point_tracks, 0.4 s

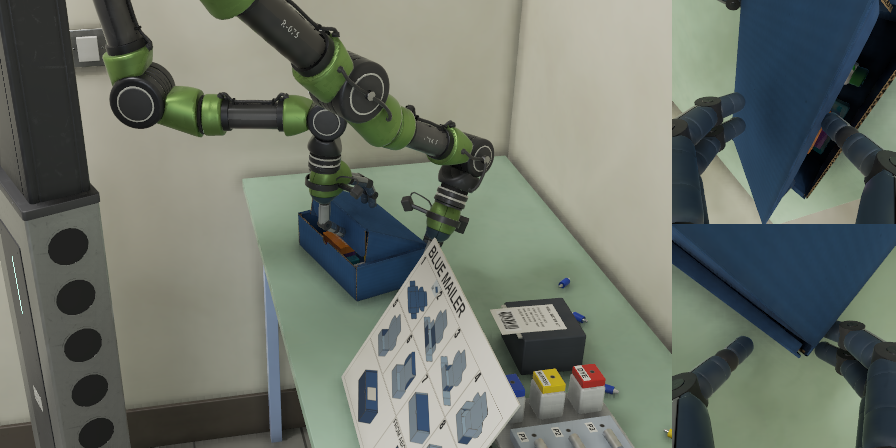R 178 68 1918, -20 68 70, 30 -64 71, 52, tips 0 -35 145, 12 34 146, -12 34 147. L 35 -18 1918, 42 56 72, -65 74 -20, 64, tips 0 41 145, 12 -40 147, -12 -41 147. Base. Camera 1043, 0 -87 -48
0: (442.8, 215.7, 1.834)
1: (421.5, 270.3, 1.892)
2: (430.0, 245.8, 1.943)
3: (0.000, -0.035, 0.145)
4: (0.012, 0.034, 0.146)
5: (-0.012, 0.034, 0.147)
10: (326.9, 177.6, 1.832)
11: (338.9, 229.8, 1.910)
12: (366.5, 198.3, 1.927)
13: (0.000, 0.041, 0.145)
14: (0.012, -0.040, 0.147)
15: (-0.012, -0.041, 0.147)
base: (0.000, 0.000, 0.000)

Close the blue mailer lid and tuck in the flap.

0: (442.2, 216.0, 1.834)
1: (420.8, 270.3, 1.893)
2: (428.8, 246.5, 1.942)
3: (0.000, -0.035, 0.146)
4: (0.012, 0.029, 0.146)
10: (327.6, 180.6, 1.836)
11: (340.1, 232.2, 1.913)
12: (367.2, 200.8, 1.930)
13: (0.000, 0.040, 0.146)
14: (0.012, -0.041, 0.147)
